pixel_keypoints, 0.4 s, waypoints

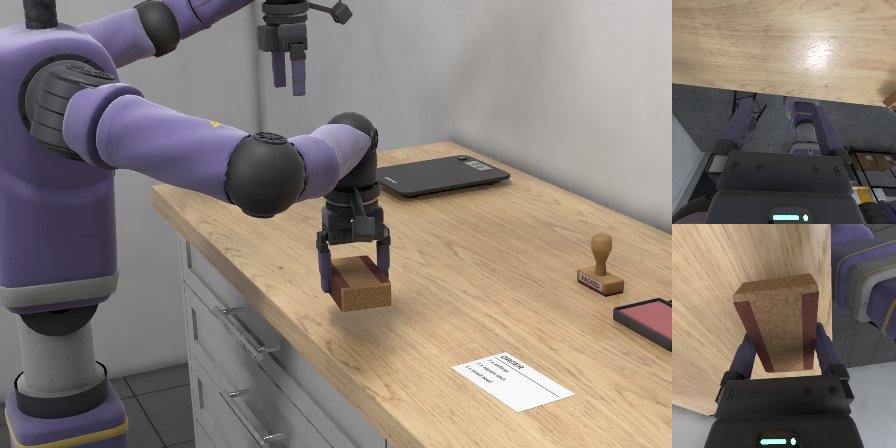R 23 67 1388, 4 95 31, -97 11 -22, 61. L -71 -212 1690, 4 95 31, 40 27 -87, 68. Camera 559, -4 -95 -31

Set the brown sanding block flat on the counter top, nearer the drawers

R477419570505543569456555567 L449170501463296501442282501
